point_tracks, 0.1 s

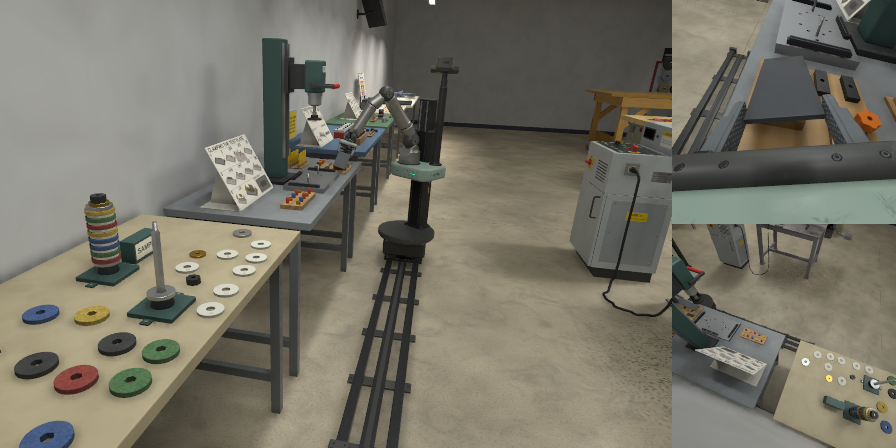R 54 -439 2901, -21 60 -78, -94 -33 0, 76. Base. Camera 601, 3 -94 -33
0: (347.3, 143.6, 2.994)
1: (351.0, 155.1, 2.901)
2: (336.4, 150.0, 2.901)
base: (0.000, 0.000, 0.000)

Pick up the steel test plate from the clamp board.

0: (347.3, 142.7, 2.994)
1: (349.6, 154.5, 2.903)
2: (337.5, 148.1, 2.895)
